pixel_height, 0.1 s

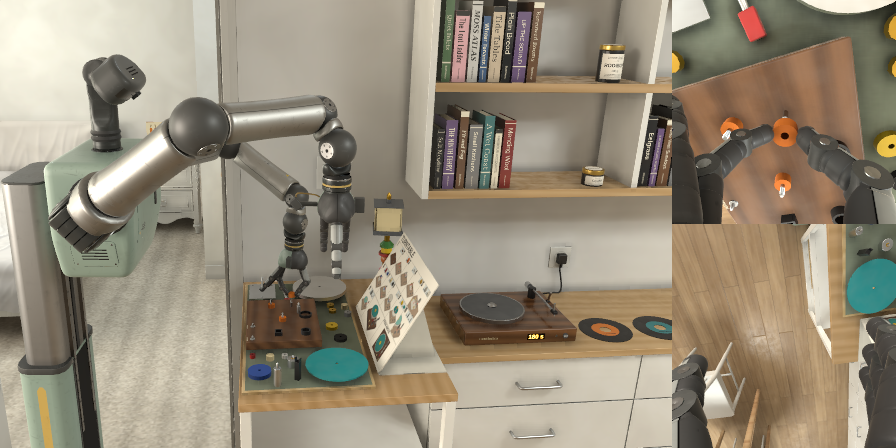R 8 501 1278, 0 100 0, -3 0 100, 126, tips 0 -75 145, 23 74 147, 0 74 147, -23 74 147. L -124 859 1891, -5 100 1, 97 5 -25, 17, tips 0 19 145, 23 -87 141, 0 -16 146, -23 -91 139. Base. Camera 954, 1 32 95, 100 -2 0

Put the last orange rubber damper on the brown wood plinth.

R334256453 L291291091500500500485t500495498i500496497m500509497r500500500 B500500500
